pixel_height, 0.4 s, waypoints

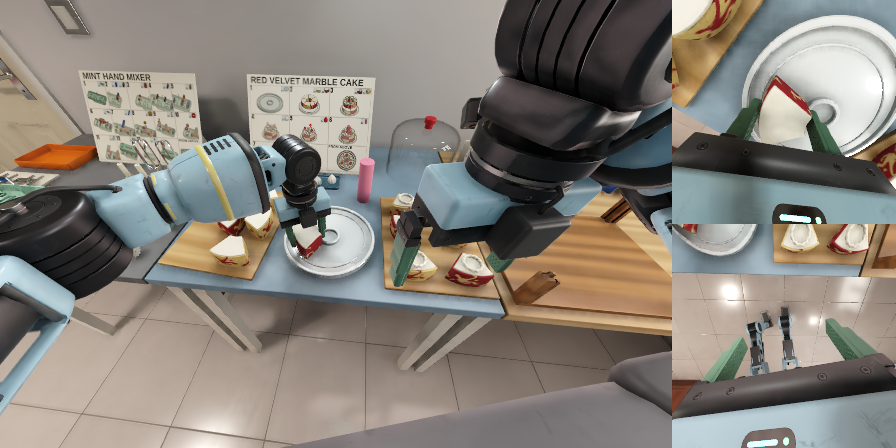R 127 213 139, 0 100 0, 99 0 15, 110. L -70 416 355, 1 100 0, 92 -1 40, 63. Base. Camera 456, 0 72 69, 100 0 0

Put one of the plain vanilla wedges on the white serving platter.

L306234045500500500512
